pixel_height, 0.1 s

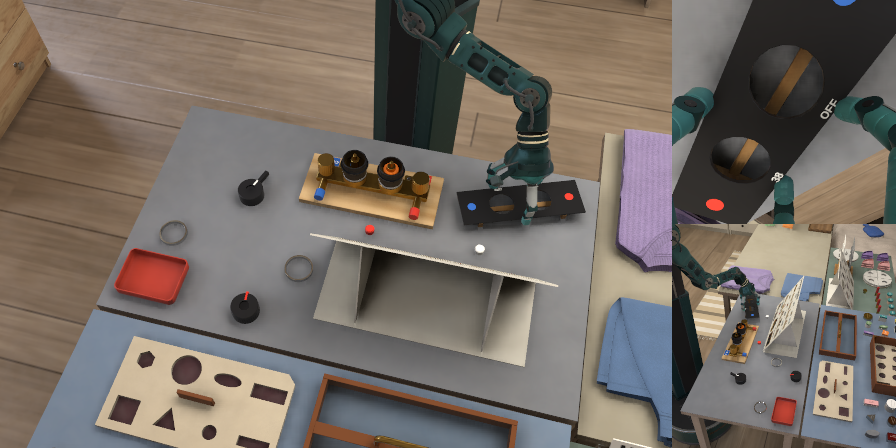R 349 1287 866, -1 100 0, -10 0 100, 100, tips 0 -69 152, 46 27 153, -46 27 153. Base. Camera 1321, -3 85 53, 100 3 0

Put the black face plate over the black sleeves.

R518189042500500500485t500518501i491493499m509493499 B500500500
